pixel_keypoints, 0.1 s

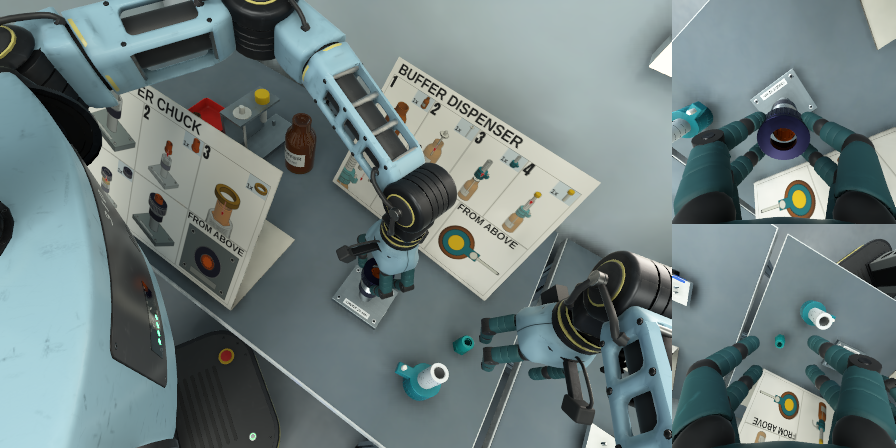R 240 179 511, -12 52 85, -98 -18 -3, 49, tips 19 -33 131, 19 32 131, -19 33 131, -19 -33 131. L 73 82 638, -12 52 85, -33 -82 46, 34, tips 19 25 130, 19 -26 130, -19 -25 130, -19 24 130. Base. Camera 695, 12 -52 -85

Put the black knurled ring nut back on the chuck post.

R730657500700700500647686500t500500500i500500500m500500500r500500500 L559522510538557504545587513t499479493i500533486m500532486r500469487 B500500500
